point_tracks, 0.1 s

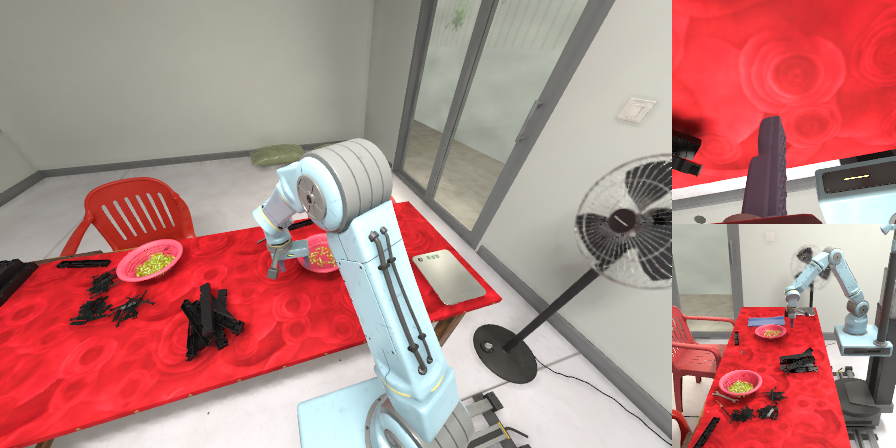R -156 132 684, 0 78 62, 98 -13 16, 61. Base. Camera 678, 0 -77 -63
0: (277.5, 237.2, 0.609)
1: (270.4, 268.5, 0.678)
2: (297.3, 264.2, 0.690)
base: (0.000, 0.000, 0.000)

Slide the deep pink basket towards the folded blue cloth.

0: (277.4, 237.3, 0.609)
1: (270.4, 268.6, 0.678)
2: (297.2, 264.3, 0.691)
base: (0.000, 0.062, -0.002)
